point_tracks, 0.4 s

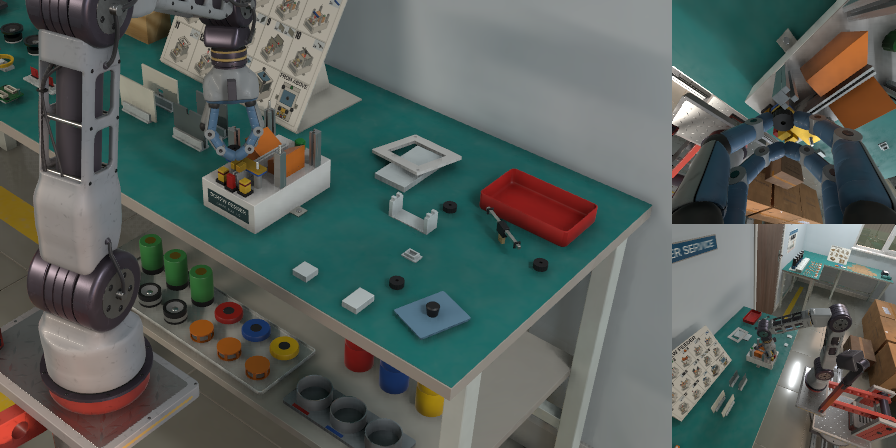R -173 -124 1812, 2 93 37, 99 -7 12, 18, tips 18 -17 146, 18 17 146, -18 5 142, -18 -5 142. Base. Camera 1100, 2 -80 -59
0: (229.7, 81.4, 1.768)
1: (222.6, 150.9, 1.810)
2: (244.7, 149.5, 1.815)
3: (0.018, -0.017, 0.146)
4: (0.018, 0.017, 0.146)
5: (-0.018, 0.005, 0.142)
6: (-0.018, -0.005, 0.142)
base: (0.000, 0.000, 0.000)

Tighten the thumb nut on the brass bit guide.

0: (232.2, 81.5, 1.768)
1: (224.0, 149.5, 1.814)
2: (236.9, 150.9, 1.811)
3: (0.018, 0.006, 0.136)
4: (0.018, -0.016, 0.129)
5: (-0.018, -0.014, 0.131)
6: (-0.018, 0.014, 0.131)
